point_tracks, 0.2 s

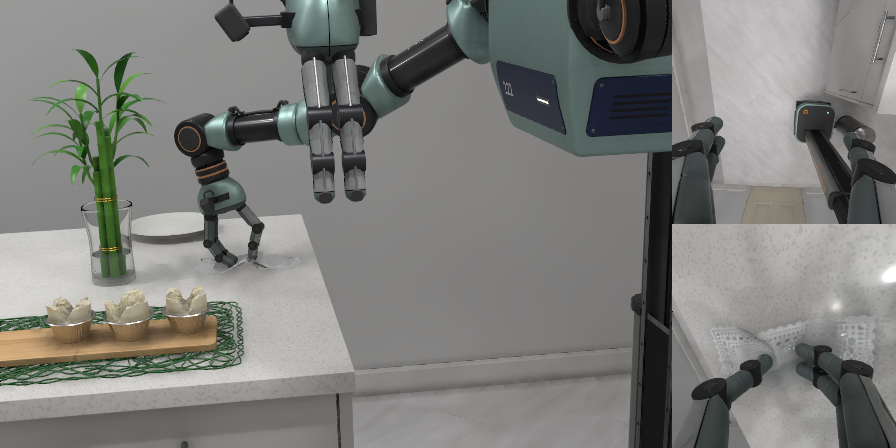R -177 57 1721, 30 93 19, -94 26 23, 25, tips 0 -21 145, 12 21 147, -12 20 147. L -6 -49 752, 4 97 25, -12 -25 96, 126, tips 0 75 145, 12 -74 147, -12 -74 147. Camera 1415, -4 -97 -25
0: (218.9, 193.1, 1.698)
1: (250.9, 250.8, 1.716)
2: (228.9, 256.7, 1.726)
3: (0.000, -0.021, 0.145)
4: (0.012, 0.021, 0.147)
5: (-0.012, 0.020, 0.147)
10: (321.3, 11.7, 0.722)
11: (318.7, 148.0, 0.822)
12: (338.5, 181.1, 0.682)
13: (0.000, 0.075, 0.145)
14: (0.012, -0.074, 0.147)
15: (-0.012, -0.074, 0.147)

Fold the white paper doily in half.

0: (218.9, 196.1, 1.698)
1: (250.8, 253.8, 1.716)
2: (228.9, 259.6, 1.726)
3: (0.000, -0.020, 0.145)
10: (320.5, 12.2, 0.722)
11: (318.0, 148.4, 0.822)
12: (337.6, 181.6, 0.681)
